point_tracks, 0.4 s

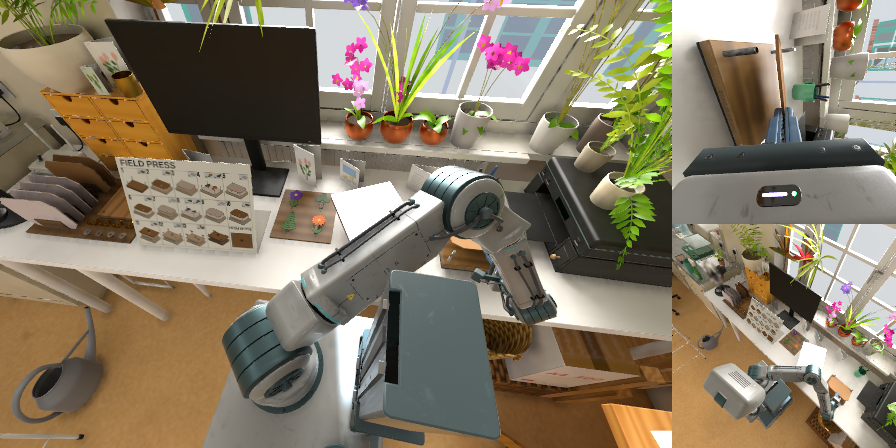R 448 78 766, 11 -44 89, 5 -89 -45, 3. Base. Head -80 53. Camera 773, 0 -61 -79
0: (507.4, 274.9, 0.659)
1: (486.4, 252.8, 0.771)
2: (488.9, 246.1, 0.761)
base: (0.000, 0.000, 0.000)
head: (-1.400, 0.919)

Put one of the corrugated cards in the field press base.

0: (502.7, 273.9, 0.687)
1: (483.4, 252.3, 0.799)
2: (485.4, 246.8, 0.790)
